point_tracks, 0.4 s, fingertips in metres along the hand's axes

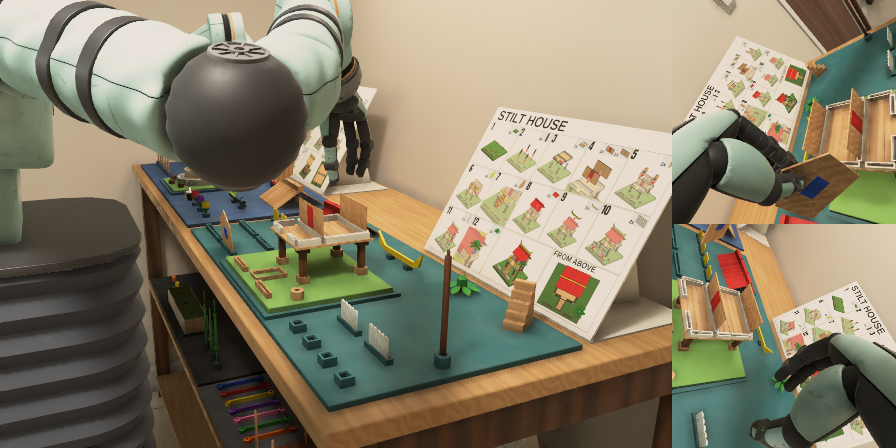R 11 -67 798, 0 96 29, 48 -25 84, 40, tips 13 13 104, 18 66 105, 3 65 106. L -87 -144 1080, 8 96 27, -94 -2 35, 0, tips 13 -33 104, 18 -43 106, 4 -44 105. Base. Camera 388, 0 -96 -28
0: (343.9, 71.6, 0.763)
1: (332.0, 174.1, 0.773)
2: (354.3, 165.3, 0.823)
3 thumb: (0.013, 0.013, 0.104)
4 index: (0.018, 0.066, 0.105)
5 middle: (0.003, 0.065, 0.106)
10: (277.0, 66.4, 1.048)
11: (278.8, 138.8, 1.084)
12: (289.4, 138.6, 1.077)
13 thumb: (0.013, -0.033, 0.104)
14 index: (0.018, -0.043, 0.106)
15 middle: (0.004, -0.044, 0.105)
base: (0.000, 0.000, 0.000)

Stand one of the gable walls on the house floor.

0: (343.9, 71.6, 0.763)
1: (331.8, 174.1, 0.773)
2: (354.3, 165.3, 0.823)
3 thumb: (0.013, 0.012, 0.104)
4 index: (0.018, 0.065, 0.105)
10: (290.5, 67.3, 1.021)
11: (292.0, 141.6, 1.057)
12: (301.2, 141.9, 1.045)
13 thumb: (0.014, -0.041, 0.101)
14 index: (0.018, -0.037, 0.103)
15 middle: (0.004, -0.041, 0.104)
